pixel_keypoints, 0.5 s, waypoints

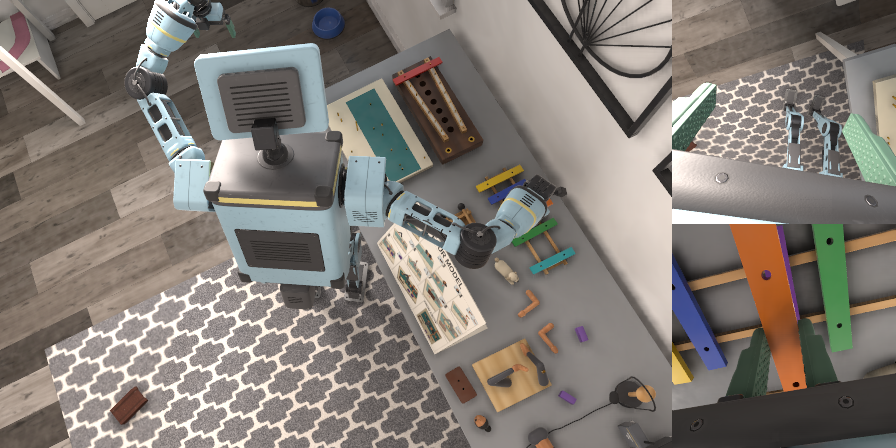R 621 -38 1872, 13 30 95, 43 84 -32, 25. L -389 -613 1844, 13 29 95, 99 5 -15, 110. Base. Camera 1926, -12 -30 -95

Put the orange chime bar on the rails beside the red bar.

R659385517651401515658414517 L366178501398215501360214501
